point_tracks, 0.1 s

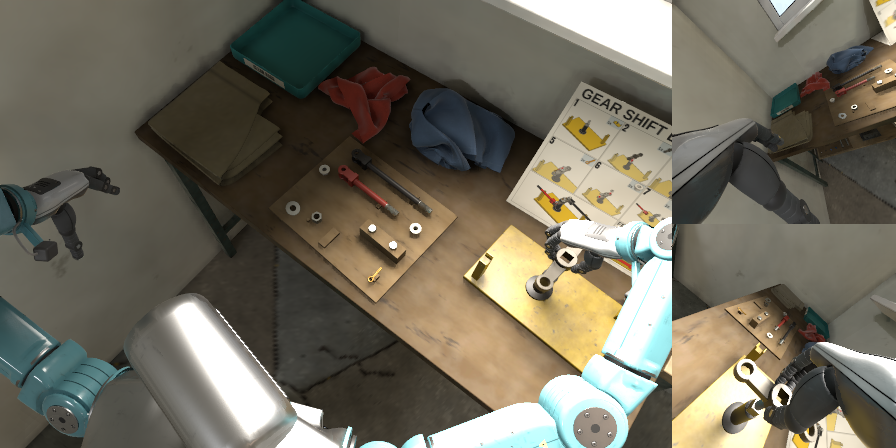R 415 64 889, 6 45 89, -71 -61 35, 29, tips 15 22 124, 21 66 125, 4 68 125. L -384 -7 778, 5 45 89, -25 87 -42, 96, tips 15 12 123, 21 -106 124, 4 -106 125. Base. Camera 1830, -5 -45 -89
0: (590.3, 229.0, 0.782)
1: (575.3, 266.7, 0.881)
2: (551.6, 249.4, 0.898)
3: (0.015, 0.022, 0.124)
4: (0.021, 0.066, 0.125)
5: (0.004, 0.068, 0.125)
10: (50.0, 178.4, 0.671)
11: (76.0, 251.1, 0.753)
12: (109.6, 187.9, 0.803)
13: (0.015, 0.012, 0.123)
14: (0.021, -0.106, 0.124)
15: (0.004, -0.106, 0.125)
base: (0.000, 0.000, 0.000)

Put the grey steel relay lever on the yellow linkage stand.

0: (589.8, 230.4, 0.782)
1: (571.3, 265.4, 0.883)
2: (554.6, 253.2, 0.895)
3: (0.017, 0.048, 0.117)
4: (0.021, 0.050, 0.120)
5: (0.004, 0.059, 0.122)
10: (49.8, 178.5, 0.671)
11: (75.8, 251.2, 0.753)
12: (109.4, 188.0, 0.803)
